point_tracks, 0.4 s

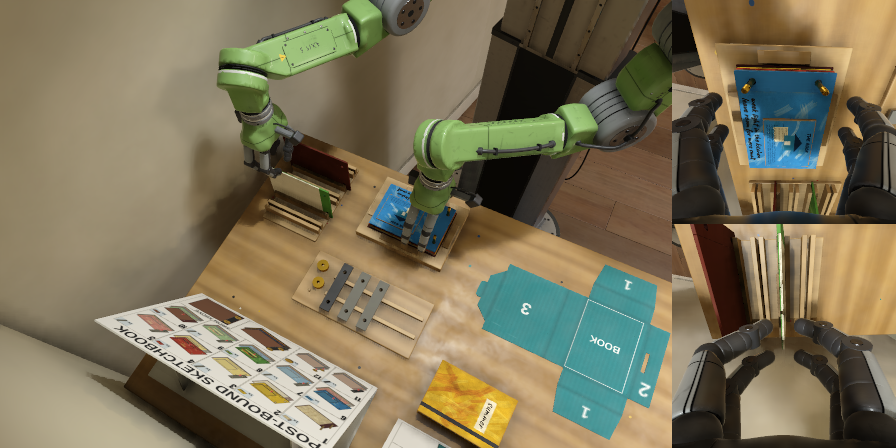R -126 -131 1051, 10 45 89, -49 80 -35, 20, tips 19 -18 146, 18 18 147, -18 18 146, -18 -18 147. L 190 -17 1061, 7 45 89, -48 80 -36, 123, tips 18 70 147, 18 -69 148, -18 -69 147, -18 70 148. Base. Camera 1014, -9 -45 -89
0: (260.5, 122.4, 0.944)
1: (278.7, 151.9, 1.058)
2: (268.5, 166.5, 1.044)
3: (0.019, -0.018, 0.146)
4: (0.018, 0.018, 0.147)
5: (-0.018, 0.018, 0.146)
6: (-0.018, -0.018, 0.147)
10: (432.8, 184.8, 0.954)
11: (412.2, 242.8, 1.035)
12: (441.3, 187.8, 1.087)
13: (0.018, 0.070, 0.147)
14: (0.018, -0.069, 0.148)
15: (-0.018, -0.069, 0.147)
16: (-0.018, 0.070, 0.148)
base: (0.000, 0.000, 0.000)

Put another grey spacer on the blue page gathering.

0: (260.5, 122.3, 0.944)
1: (278.7, 151.9, 1.058)
2: (268.5, 166.5, 1.044)
4: (0.018, 0.018, 0.146)
10: (415.4, 196.0, 0.913)
11: (396.4, 256.2, 0.994)
12: (428.1, 197.0, 1.045)
13: (0.018, 0.071, 0.146)
14: (0.018, -0.071, 0.147)
15: (-0.018, -0.071, 0.147)
16: (-0.018, 0.071, 0.147)
